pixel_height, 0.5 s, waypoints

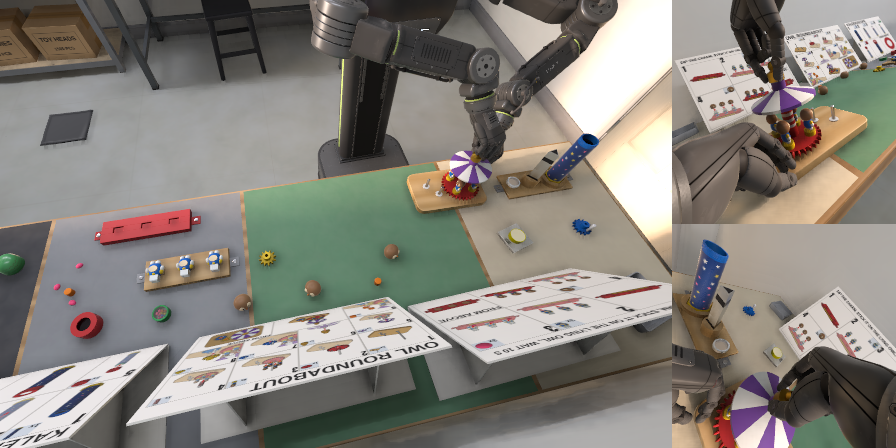R 363 584 535, -1 100 -2, 56 -1 -83, 5, tips 14 27 104, 14 53 106, 5 37 59, -8 33 53, -18 33 48. L 392 693 600, -44 89 -14, 1 16 99, 4, tips 12 -32 104, 20 -47 106, 6 -50 107, -8 -34 55, -18 -33 50. Base. Camera 726, 2 87 50, 100 -3 0

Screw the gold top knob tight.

R478153142499502500504t485498500i513502500m500500500r500500499l500500499 L468162030501500500499t500500500i500500500m499501501r500500499l500499500 B500500500
